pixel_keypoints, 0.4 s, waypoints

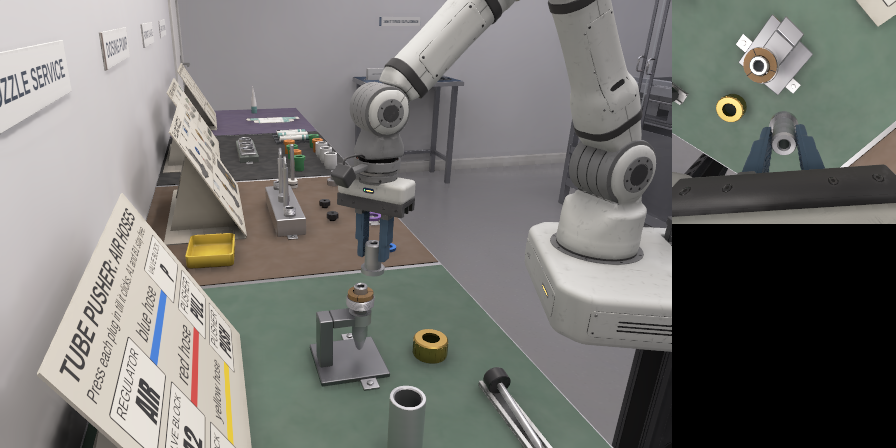R 60 42 847, -1 93 36, -85 -20 48, 27. Base. Camera 508, 0 -93 -37

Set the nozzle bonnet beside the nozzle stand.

R541498569543598572534592561 B500500500
